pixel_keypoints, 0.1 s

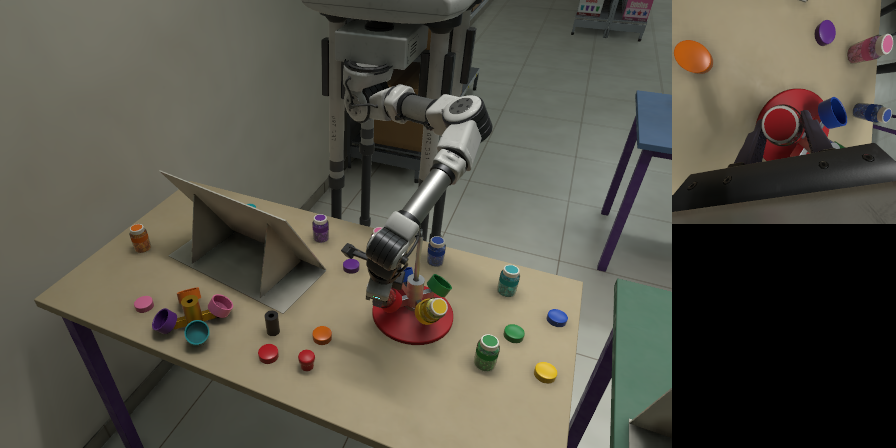R 103 157 1163, 2 48 88, 30 -84 45, 47. Base. Camera 926, -2 -81 -59

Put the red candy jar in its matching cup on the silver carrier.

R548570504542618505548584502 B500500500
